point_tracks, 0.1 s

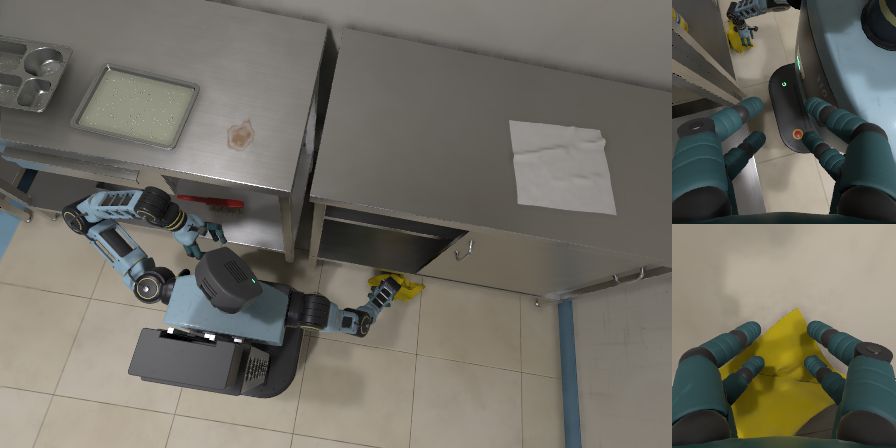R 203 353 1805, -13 41 91, -89 -45 8, 39, tips 18 -28 131, 19 28 131, -19 28 131, -19 -27 131. L -351 66 1098, 45 52 73, -41 84 -35, 36, tips 19 26 131, 19 -26 131, -19 -26 131, -19 26 131. Camera 1822, 9 -35 -93
0: (384.1, 291.5, 1.696)
1: (383.6, 300.6, 1.803)
2: (372.3, 294.7, 1.807)
3: (0.018, -0.028, 0.131)
4: (0.019, 0.028, 0.131)
5: (-0.019, 0.028, 0.131)
6: (-0.019, -0.027, 0.131)
10: (182.0, 224.4, 1.011)
11: (207.8, 254.5, 1.089)
12: (217.9, 237.7, 1.108)
13: (0.019, 0.026, 0.131)
14: (0.019, -0.026, 0.131)
15: (-0.019, -0.026, 0.131)
16: (-0.019, 0.026, 0.131)

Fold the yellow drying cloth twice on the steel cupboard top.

0: (383.9, 291.6, 1.700)
1: (383.4, 300.8, 1.806)
2: (372.1, 294.8, 1.811)
3: (0.018, -0.028, 0.130)
4: (0.019, 0.028, 0.130)
6: (-0.019, -0.028, 0.131)
10: (182.0, 224.4, 1.011)
11: (207.8, 254.4, 1.089)
12: (217.9, 237.7, 1.108)
13: (0.019, 0.025, 0.131)
14: (0.019, -0.027, 0.131)
